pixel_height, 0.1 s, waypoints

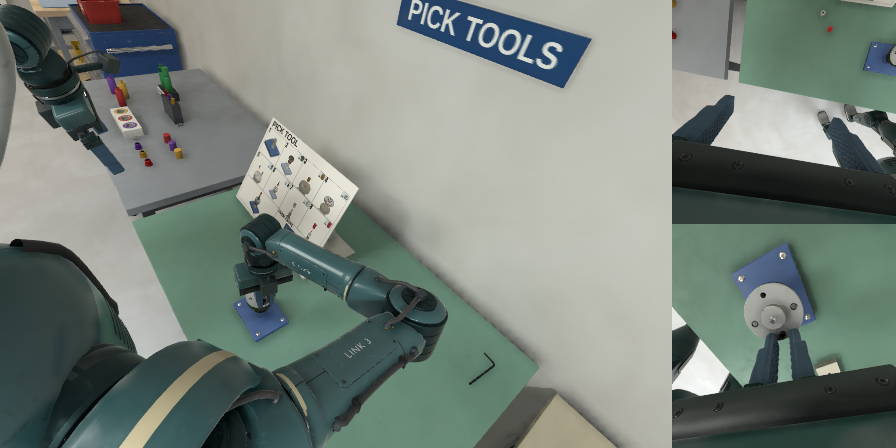R -87 645 426, 0 100 -1, 90 0 43, 14. L -396 367 559, 9 95 29, 57 19 -80, 110. Base. Camera 747, 8 68 73, 99 -11 0

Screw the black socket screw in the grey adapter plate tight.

R266298102500418500500 L106145380 B500500500
